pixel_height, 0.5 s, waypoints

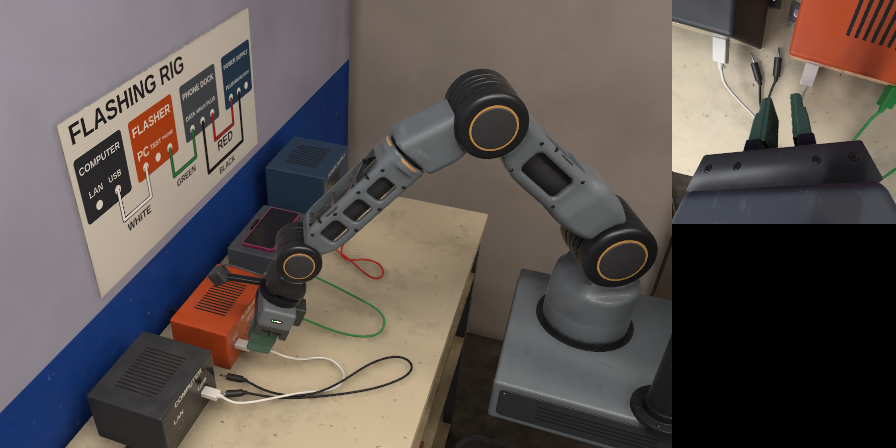R -122 783 800, -36 93 -3, -7 1 100, 18. Base. Camera 871, 0 57 82, 100 0 0

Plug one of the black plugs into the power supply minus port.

R238376045500496504500 B500500500
